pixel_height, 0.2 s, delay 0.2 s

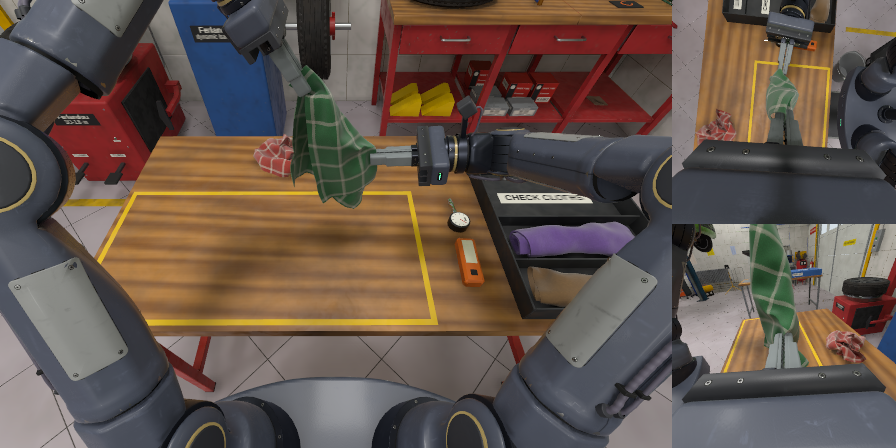R 75 382 452, -98 14 11, 11 0 99, 2. L -51 238 444, 47 88 0, 0 0 -100, 2. Base. Head 0 52. Camera 616, 0 79 61, 100 0 0

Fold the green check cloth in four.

R376156235500500500528 L300083379500500500498 B500500500
